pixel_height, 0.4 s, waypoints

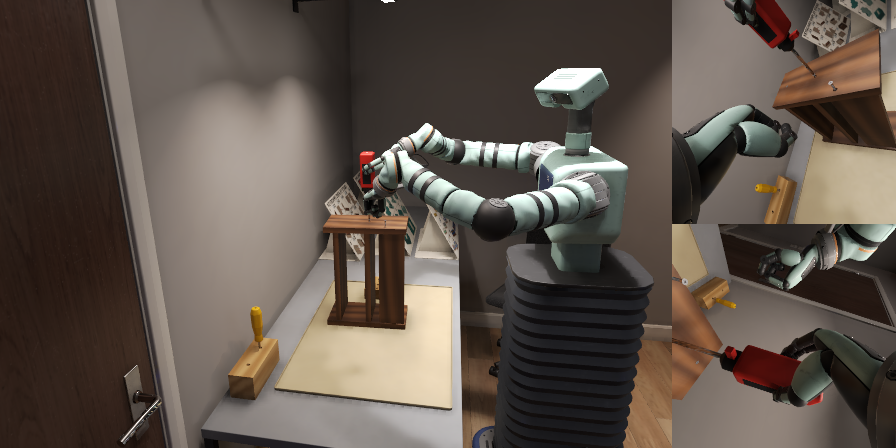R 93 303 1476, -79 51 35, -46 -11 -88, 34, tips -1 16 102, 17 61 105, 5 65 105. L 90 412 1295, -3 100 4, 62 5 -78, 0, tips 29 -54 86, 17 -35 53, 5 -33 53. Base. Camera 821, -1 31 95, 100 4 0

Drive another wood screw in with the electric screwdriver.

R368173506502502498485t520552469i499460480m500477492 L372221408500500500500t500500500i501500501m500500500 B500500500
